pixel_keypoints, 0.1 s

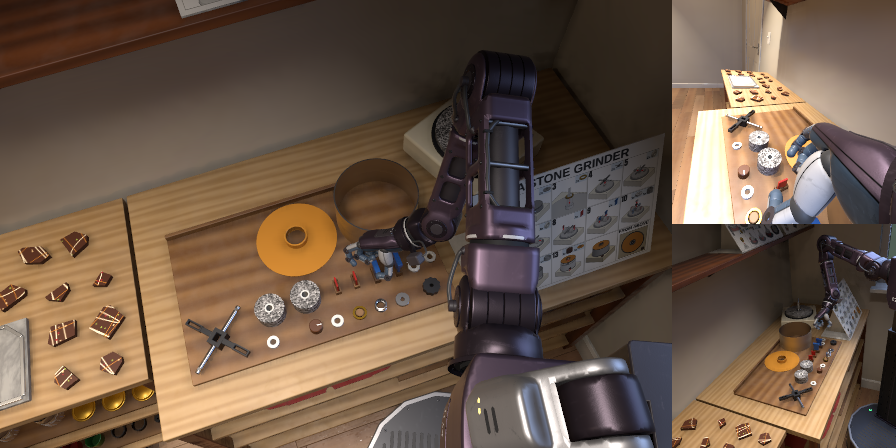R 58 96 1035, -20 79 58, -88 -41 25, 27, tips 13 12 91, 13 67 91, 6 36 63, -8 34 55, -18 33 50. Base. Camera 1156, -7 -47 -88

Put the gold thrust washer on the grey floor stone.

R542520550539596546518581546t500500500i500500500m500500500r500500500l500500500 B500500500
